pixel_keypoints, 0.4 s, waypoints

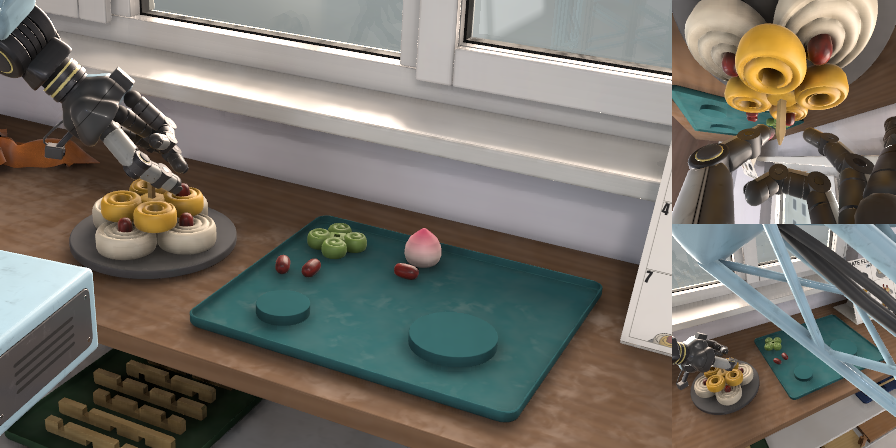R -235 -75 1577, 72 63 29, 1 -42 91, 43, tips 0 -30 176, 30 125 156, 0 36 178, -30 -25 119. Camera 716, 2 -91 -42

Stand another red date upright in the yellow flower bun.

R286279485341386482352361485t500500500i500500500m500500500r500500500
